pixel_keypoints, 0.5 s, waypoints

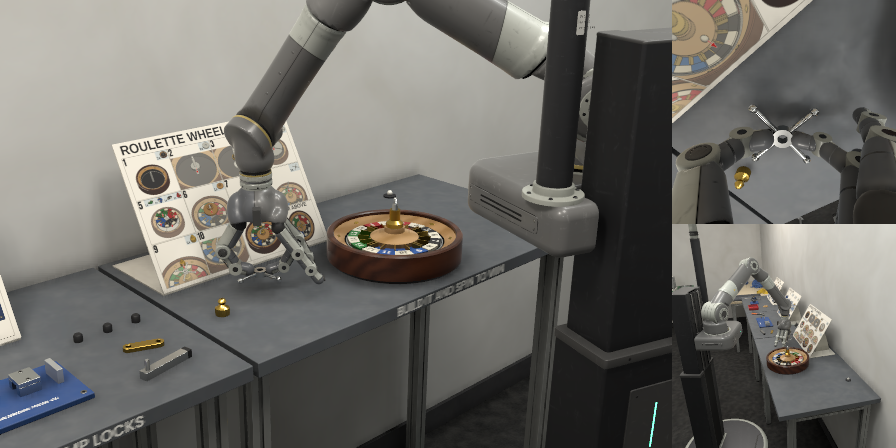R -142 94 1666, 2 93 35, 100 -4 5, 20, tips 0 -25 158, 30 98 175, 0 19 160, -30 108 170. Base. Camera 701, 0 -94 -35

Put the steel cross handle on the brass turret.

R424470498420560498434558498t500506498i500498501m500491496r500500500 B500500500
